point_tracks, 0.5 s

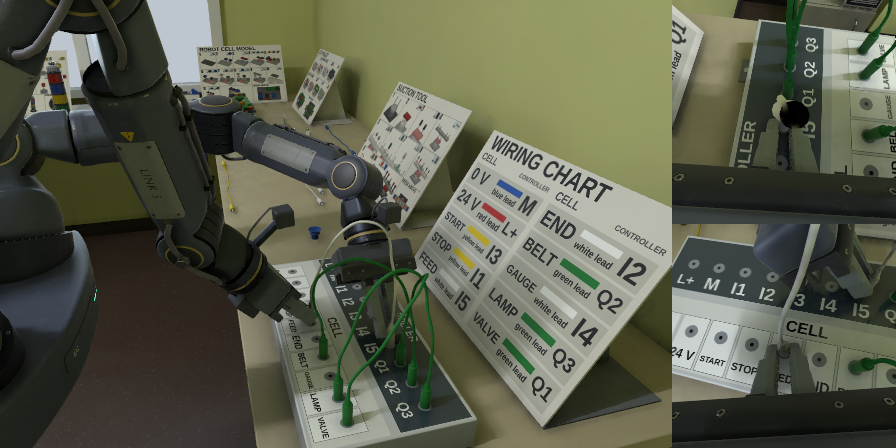R -46 130 716, 56 54 63, 53 35 -77, 11. L 72 147 686, 19 95 -25, -96 12 -26, 11. Base. Camera 1267, 0 -91 -42
0: (248.7, 272.5, 0.640)
1: (298.4, 306.5, 0.728)
2: (308.4, 316.8, 0.704)
10: (368.7, 245.3, 0.715)
11: (376.3, 329.4, 0.682)
12: (396.5, 325.4, 0.690)
base: (0.000, 0.000, 0.000)

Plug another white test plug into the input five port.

0: (249.2, 275.6, 0.642)
1: (299.4, 311.2, 0.726)
2: (306.0, 318.0, 0.711)
10: (368.7, 250.2, 0.718)
11: (379.4, 333.5, 0.687)
12: (392.5, 331.0, 0.693)
